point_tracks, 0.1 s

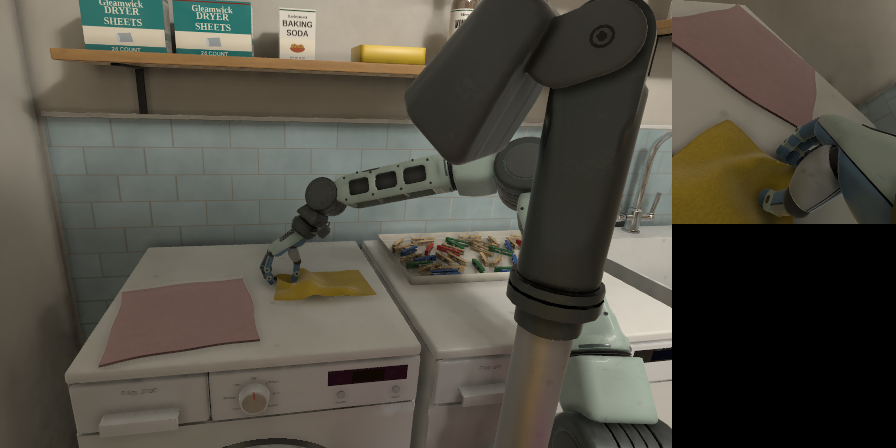R -124 127 972, 0 96 27, -99 4 -14, 38, tips 13 16 104, 18 66 105, 3 68 105, -11 69 102, -23 70 92. Camera 1294, 3 -95 -31
0: (280.4, 228.0, 0.939)
1: (294.5, 276.5, 0.976)
2: (269.6, 277.9, 0.968)
3: (0.013, 0.016, 0.104)
4: (0.018, 0.066, 0.105)
5: (0.003, 0.068, 0.105)
6: (-0.011, 0.069, 0.102)
7: (-0.023, 0.070, 0.092)

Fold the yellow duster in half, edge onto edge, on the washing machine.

0: (280.0, 229.6, 0.940)
1: (295.0, 277.9, 0.978)
2: (268.1, 279.4, 0.969)
3: (0.012, 0.011, 0.104)
4: (0.018, 0.068, 0.105)
5: (0.003, 0.068, 0.106)
6: (-0.011, 0.068, 0.102)
